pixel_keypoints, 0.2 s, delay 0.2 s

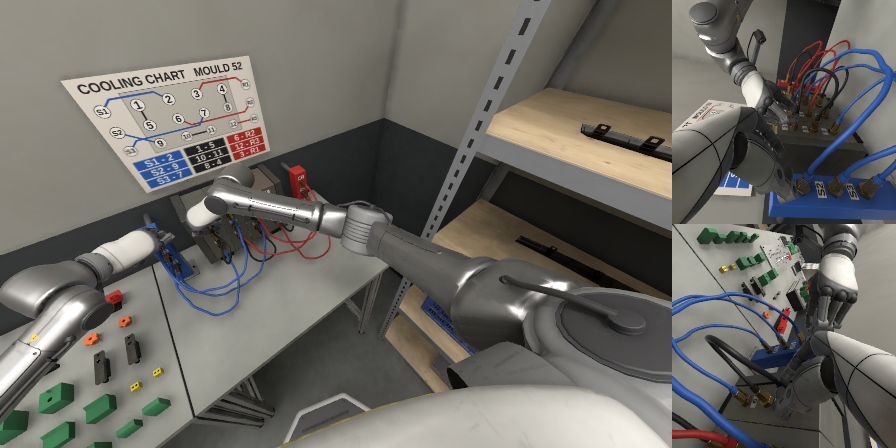R -386 21 698, -26 33 90, -83 40 -39, 0, tips 18 40 123, 19 61 124, 7 48 67, -11 46 60. L -488 59 617, -33 -2 95, -74 63 -24, 7, tips 17 -34 122, 18 -68 124, 7 -47 80, -11 -43 71. Base. Camera 713, 0 -69 -73

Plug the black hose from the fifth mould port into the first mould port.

R366488498380507498374511498t503523489i505479487m500500500r500499500 L301539500320533502327527498t500501500i499500499m500500500r500500501
